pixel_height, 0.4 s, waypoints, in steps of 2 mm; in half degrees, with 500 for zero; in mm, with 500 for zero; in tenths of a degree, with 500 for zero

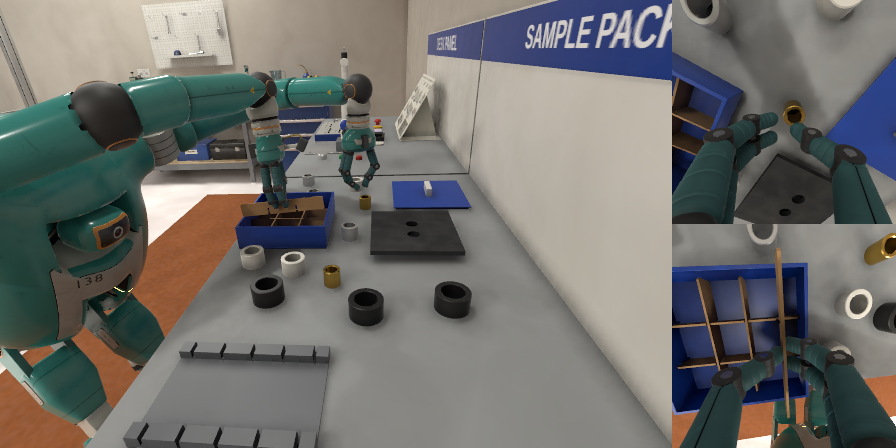R -140 295 748, 9 99 -12, -10 -11 -99, 0, tips 0 -7 145, 12 7 146, -12 7 146. L 47 319 911, 0 100 0, 92 0 38, 13, tips 0 15 145, 12 -15 146, -12 -14 146. Base. Camera 1247, -2 43 90, 100 5 0

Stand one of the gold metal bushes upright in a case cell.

R280206467498500499500t500524486i500480490m500482491 L359188455500500500492t500497500i500503500m500502501 B500500500
